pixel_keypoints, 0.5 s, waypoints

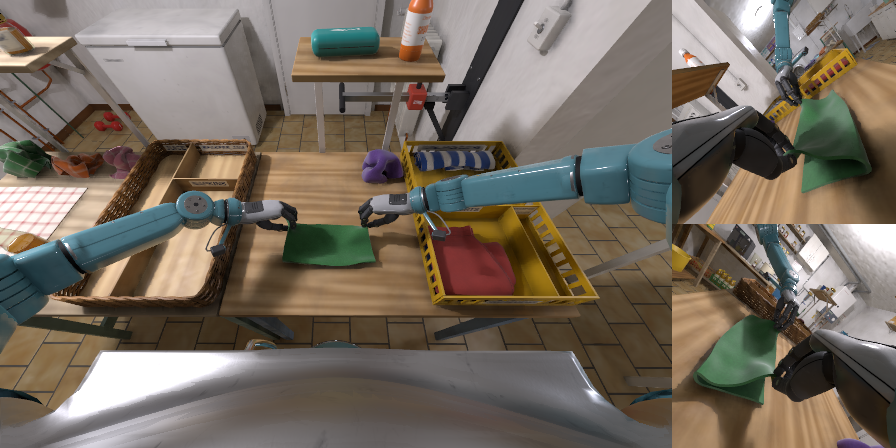R 90 -1 617, -35 47 81, -91 -36 -19, 0, tips 16 42 122, 21 56 125, 4 53 123. L -128 6 614, 40 39 83, -85 50 18, 1, tips 16 -40 123, 21 -55 124, 4 -56 124. Base. Head 0 57. Camera 582, 0 -54 -84

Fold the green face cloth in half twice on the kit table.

R563463432537507431531501431t500507498i500493497m500500500 L412481428445516428449512430t500492497i500506498m500502499 B500500500
